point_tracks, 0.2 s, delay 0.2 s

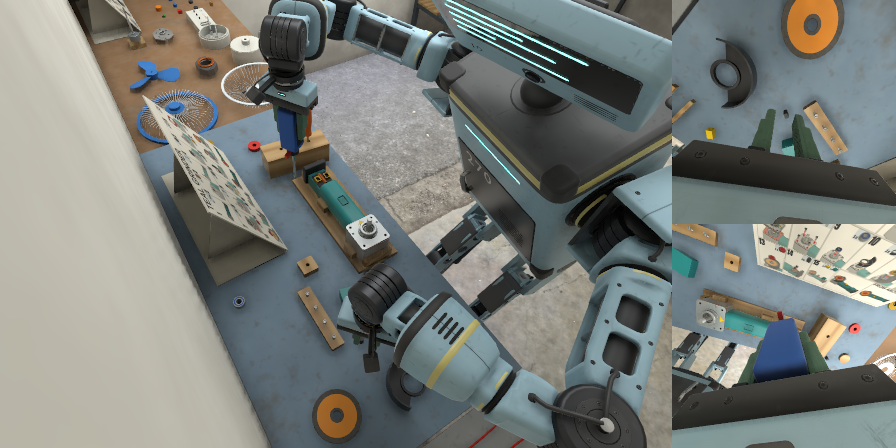R -99 -209 872, -3 59 81, -89 -38 25, 42. L 59 230 774, -2 59 81, -95 -26 17, 25. Base. Camera 861, 3 -59 -81
0: (286.6, 80.8, 0.775)
1: (302.6, 133.1, 0.864)
2: (278.5, 124.2, 0.879)
10: (371.2, 315.2, 0.677)
11: (354.3, 336.2, 0.778)
12: (376.3, 343.4, 0.770)
base: (0.000, 0.000, 0.000)

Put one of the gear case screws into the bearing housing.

0: (286.6, 79.9, 0.777)
1: (300.6, 131.5, 0.867)
2: (280.5, 124.0, 0.880)
10: (341.4, 307.5, 0.722)
11: (329.5, 329.5, 0.821)
12: (348.4, 334.2, 0.816)
